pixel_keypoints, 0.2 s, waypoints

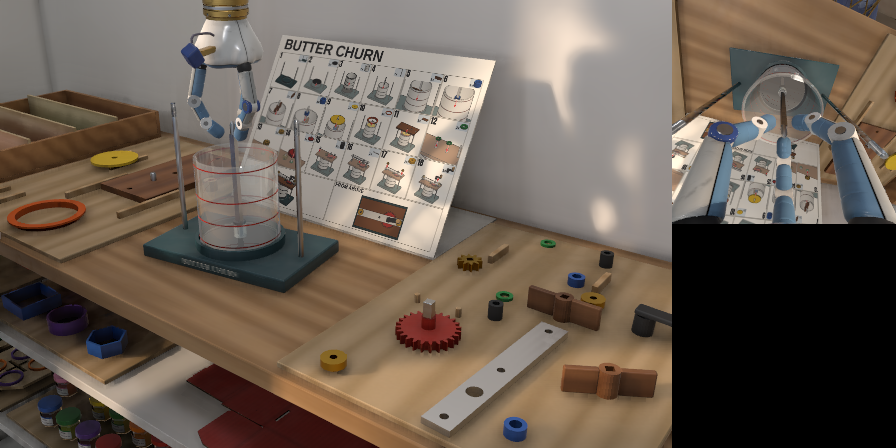R -144 -134 1032, 0 91 40, -63 -32 71, 23, tips 0 -19 146, 16 9 146, -17 10 146. Base. Camera 475, -1 -92 -39

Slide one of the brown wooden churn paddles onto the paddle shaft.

R392224500405361498387349502t500497500i503502501m498501500
